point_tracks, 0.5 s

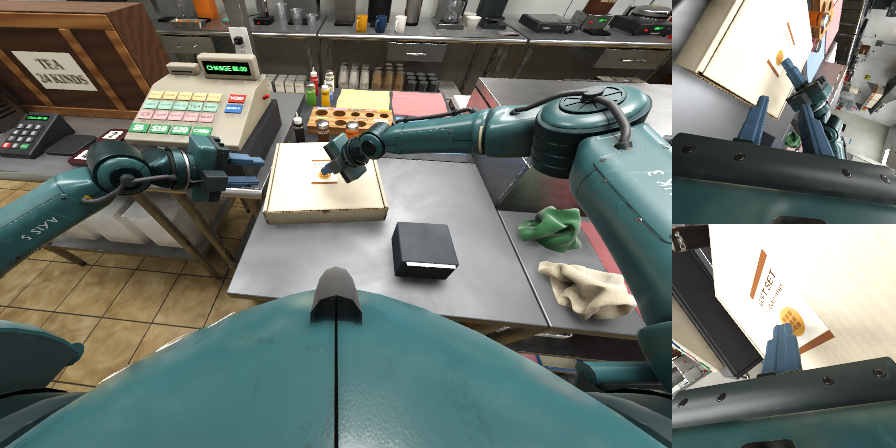R -29 -156 648, -56 10 82, 56 77 29, 0. L -173 -111 476, 64 -15 76, 43 -74 -51, 36. Base. Head 0 52. Camera 494, 0 -62 -79
0: (350.4, 154.6, 0.549)
1: (322.9, 166.1, 0.645)
2: (326.9, 171.9, 0.650)
10: (190.0, 168.9, 0.385)
11: (256.9, 158.8, 0.461)
12: (250.4, 181.6, 0.490)
base: (0.000, 0.000, 0.000)
head: (0.001, 0.908)

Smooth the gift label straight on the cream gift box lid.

0: (350.6, 162.1, 0.552)
1: (323.2, 172.6, 0.648)
2: (327.2, 178.4, 0.653)
10: (189.9, 169.0, 0.385)
11: (256.9, 158.8, 0.461)
12: (250.4, 181.7, 0.490)
head: (-0.002, 0.906)
